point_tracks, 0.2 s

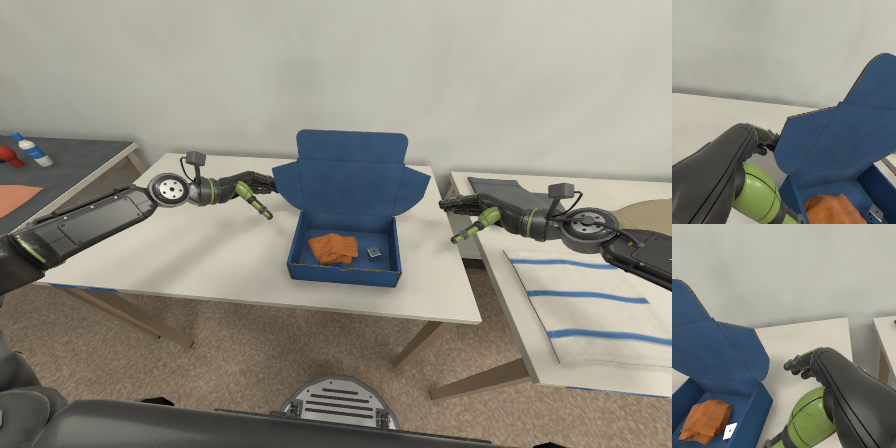R 274 -10 539, -81 33 48, 9 -74 66, 96, tips 15 -12 123, 21 104 125, 4 106 126, -12 107 121, -28 104 102. L -159 -65 583, 81 44 38, -9 74 -66, 96, tips 15 12 123, 21 -107 124, 4 -106 125, -13 -107 122, -28 -104 103. Base. Head 5 48. Camera 1354, 0 -67 -75
0: (507.9, 200.0, 0.481)
1: (455.3, 237.8, 0.500)
2: (443.3, 202.4, 0.577)
3: (0.015, -0.012, 0.123)
4: (0.021, 0.104, 0.125)
5: (0.004, 0.106, 0.126)
6: (-0.012, 0.107, 0.121)
7: (-0.028, 0.104, 0.102)
10: (228.1, 173.9, 0.538)
11: (267.4, 213.9, 0.545)
12: (279.7, 184.0, 0.622)
13: (0.015, 0.012, 0.123)
14: (0.021, -0.107, 0.124)
15: (0.004, -0.106, 0.125)
16: (-0.013, -0.107, 0.122)
17: (-0.028, -0.104, 0.103)
base: (0.000, 0.000, 0.000)
head: (0.088, 0.839)

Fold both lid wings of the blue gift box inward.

0: (507.9, 199.9, 0.481)
1: (455.3, 237.8, 0.500)
2: (443.3, 202.4, 0.577)
4: (0.021, 0.106, 0.124)
13: (0.016, 0.012, 0.123)
14: (0.021, -0.106, 0.124)
15: (0.004, -0.107, 0.125)
16: (-0.013, -0.106, 0.122)
17: (-0.028, -0.105, 0.102)
